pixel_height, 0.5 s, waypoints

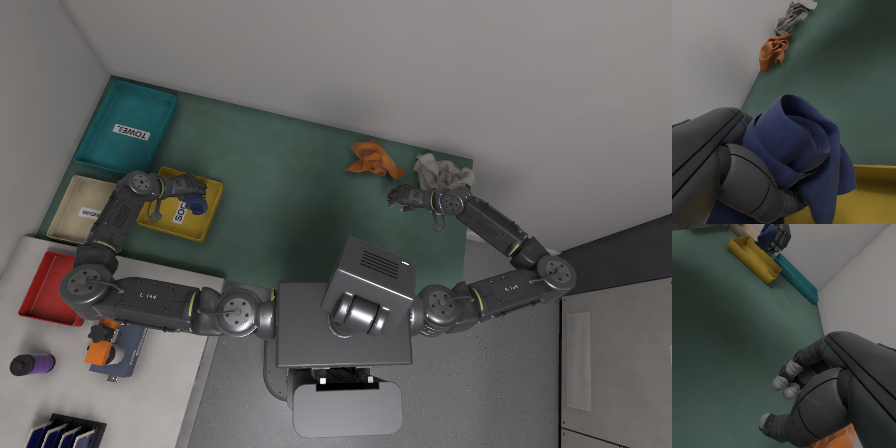R 308 1080 408, -16 98 7, -92 -18 36, 22, tips 13 22 105, 18 57 105, 4 57 105, -10 57 102, -23 59 92. L -299 1109 423, 11 99 5, -89 12 -45, 19, tips 13 -22 105, 18 -54 105, 3 -54 105, -11 -49 103, -23 -50 92. Base. Camera 1213, 10 95 30, 99 -11 0

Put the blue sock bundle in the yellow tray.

R396205133500500500501t500500500i500500500m500500500r500500500l500500500 L177201082502496497497t500499500i500501500m500500500r500500500l500500500 B500500500
